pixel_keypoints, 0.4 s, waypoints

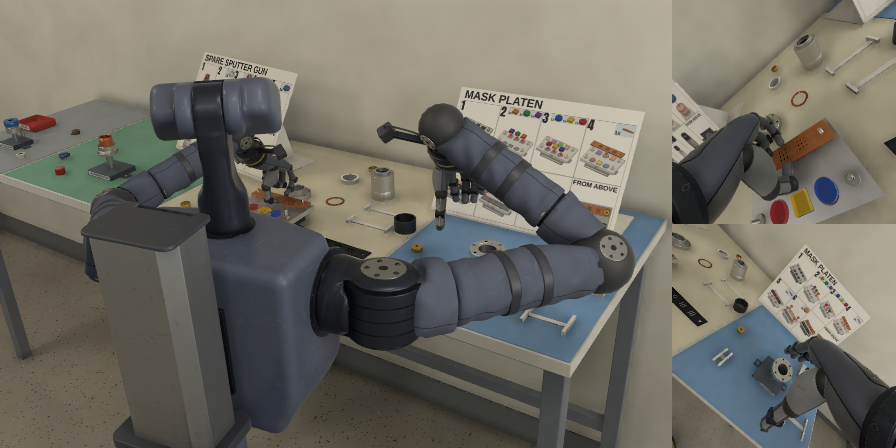R 206 -26 1323, 5 89 45, 42 -43 80, 96, tips 15 -12 123, 21 106 124, 4 106 125, -13 107 122, -28 104 102. L -132 -58 1758, 5 89 46, -57 40 -72, 16, tips 18 -25 107, 18 -67 108, 6 -45 63, -10 -42 56, -22 -41 51. Base. Camera 785, -5 -89 -45

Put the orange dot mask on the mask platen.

R613384500t500500500 L440393500439468498450458502t499507500i499493500m500500502r500500501l501500500
